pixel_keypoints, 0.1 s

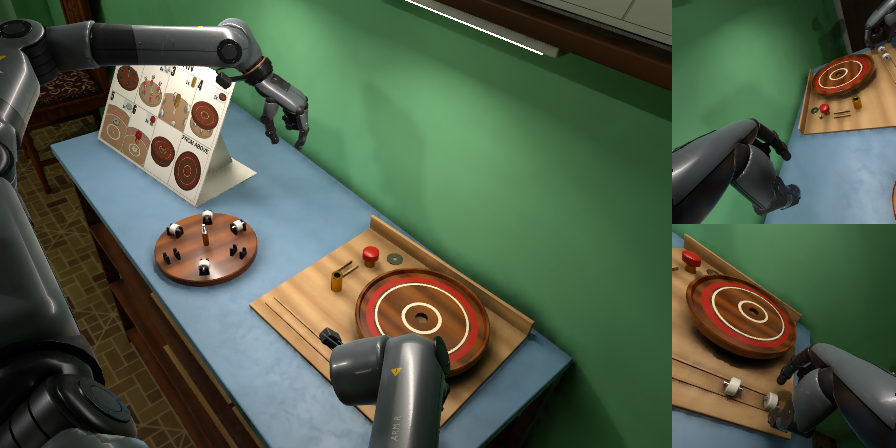R 107 279 798, -4 76 65, 86 -30 41, 20, tips 17 21 124, 26 71 125, 6 44 75, -13 40 67. L -102 -178 1097, -4 76 65, -99 -12 8, 20, tips 17 -21 123, 26 -72 125, 6 -44 75, -13 -40 66. Base. Camera 776, 4 -76 -65

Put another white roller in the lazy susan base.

R579708506557784506578767505t500500500i500500500m500500500r500500500 L450293500440371500462374500t500500500i500500500m500501500r500499499 B500500500
